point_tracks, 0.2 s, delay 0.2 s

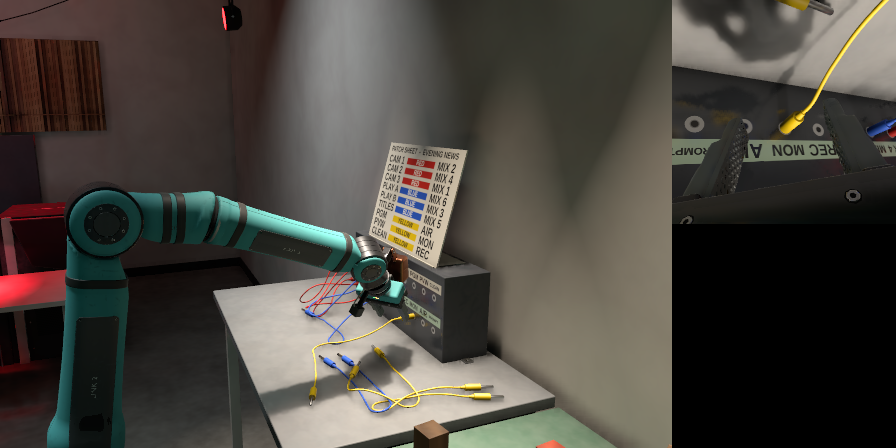R 142 226 1353, 34 66 67, -84 -10 53, 60. Camera 604, -1 -98 -20
0: (377.6, 285.2, 1.273)
1: (406.0, 315.9, 1.332)
2: (377.5, 309.8, 1.374)

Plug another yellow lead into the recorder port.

0: (394.2, 305.3, 1.225)
1: (405.6, 326.4, 1.324)
2: (373.1, 327.1, 1.323)
